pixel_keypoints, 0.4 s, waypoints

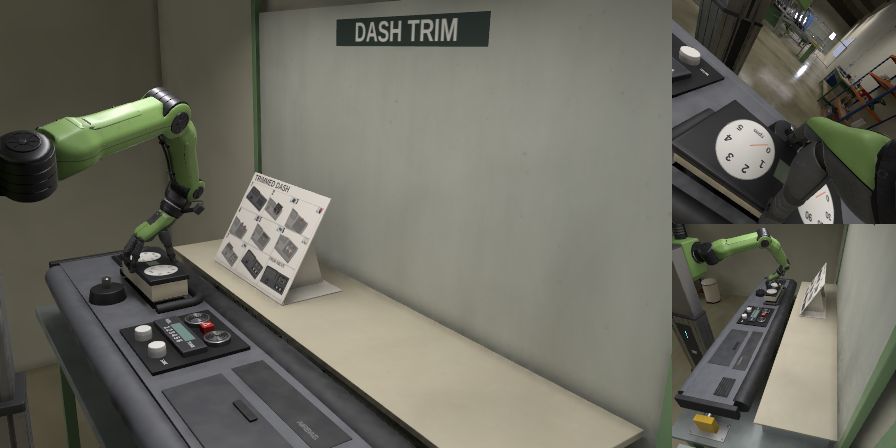R -476 103 1622, -6 93 37, -83 16 -54, 95, tips 15 -9 124, 21 102 125, 4 101 125, -12 102 122. Base. Camera 1505, 1 -96 -27

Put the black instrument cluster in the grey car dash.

R315497501336555499298567504t500552500i500478503m500481500r500493501 B500500500
